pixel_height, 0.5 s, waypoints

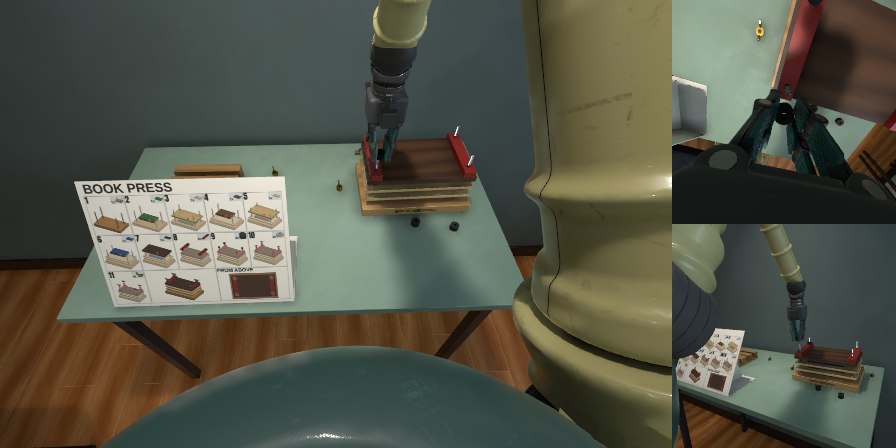R 105 497 617, 0 100 0, 100 0 6, 20. Head -14 52. Camera 722, 0 78 62, 100 0 0

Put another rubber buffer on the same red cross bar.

R378150211501500500480
